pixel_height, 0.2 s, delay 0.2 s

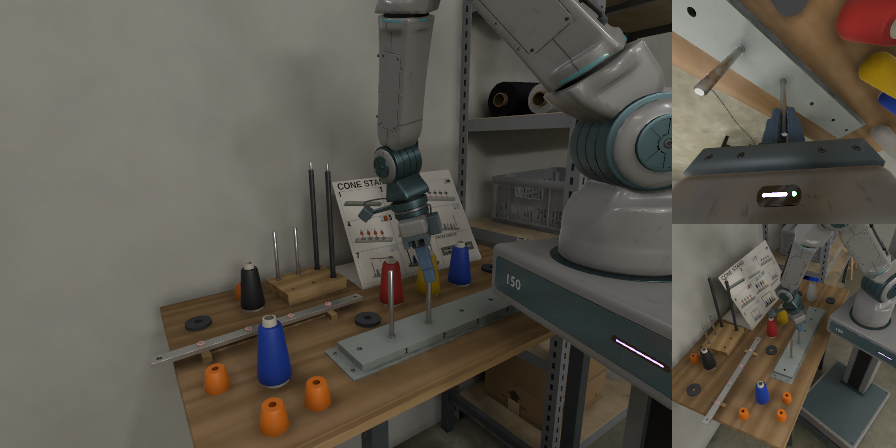R 166 269 675, 26 96 -6, 26 -1 97, 9. Base. Camera 392, -1 23 97, 100 5 0

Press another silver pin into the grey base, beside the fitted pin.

R428272126499500499491 B500500500
